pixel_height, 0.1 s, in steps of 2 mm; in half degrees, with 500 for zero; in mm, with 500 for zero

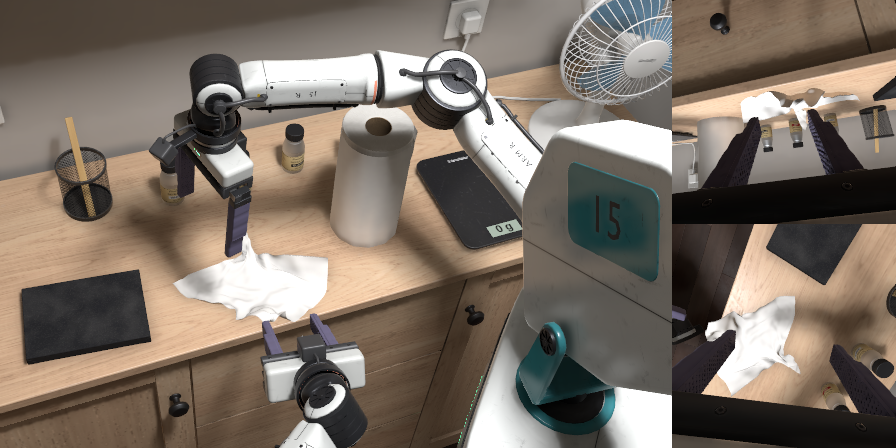R -105 960 820, -6 100 2, -61 -5 79, 120. L 25 1047 690, -20 53 82, -97 0 -24, 60. Camera 1962, 7 76 65, 100 -9 0

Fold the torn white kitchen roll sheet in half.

R215220494503481498468 L290327458
